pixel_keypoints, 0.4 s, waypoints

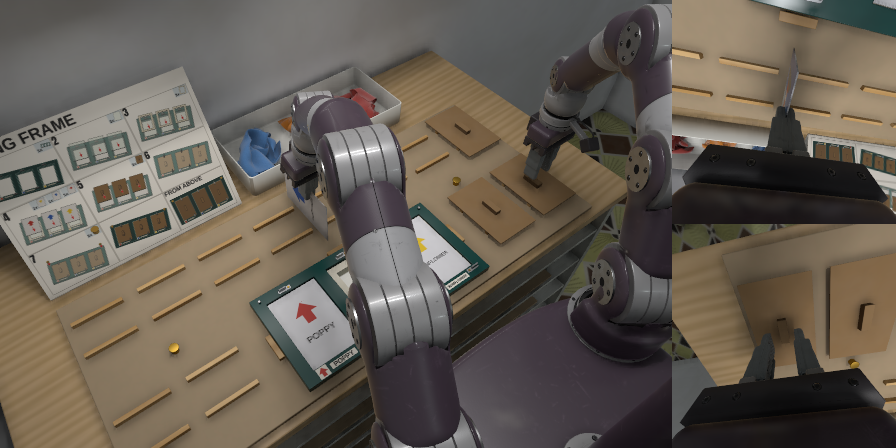R 421 -118 1090, 1 64 77, -81 46 -36, 30. L -57 -66 1015, -10 49 87, -81 46 -36, 0. Base. Camera 849, -2 -63 -78

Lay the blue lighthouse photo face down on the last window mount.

R717347500 L484379449474443454480438453 B500500500
